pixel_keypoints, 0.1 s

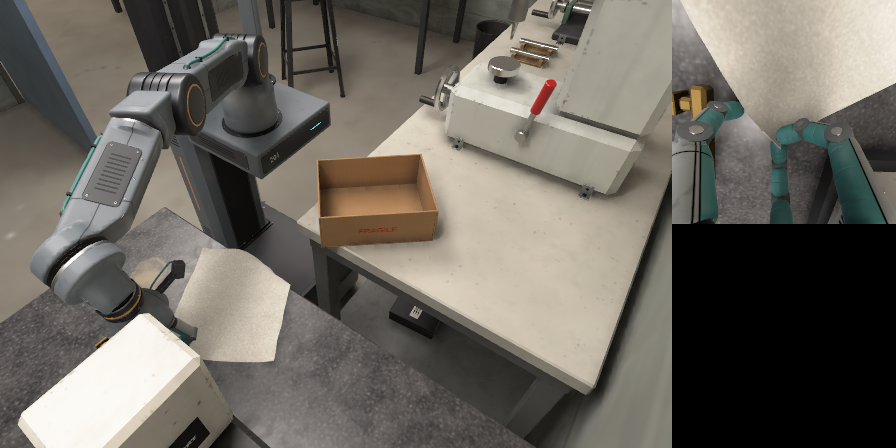R -268 207 711, 17 64 75, 51 60 -62, 32, tips 0 -58 147, 7 -4 131, -6 -3 131. Camera 771, -3 -68 -73

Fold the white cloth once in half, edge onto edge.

R301634500334669498341703502t500499500i491503497m508501497
